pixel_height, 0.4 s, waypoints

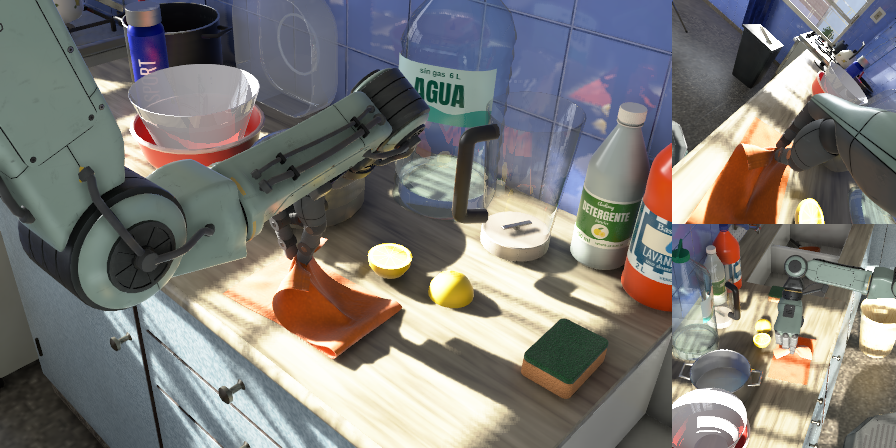R -49 566 789, 0 100 0, -75 0 66, 0, tips 18 46 148, 22 64 151, 8 54 76, -14 52 68. Camera 643, 0 55 83, 100 0 0

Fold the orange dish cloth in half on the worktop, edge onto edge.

R295248075498502499501t503509498i502488496m500499501r500499500
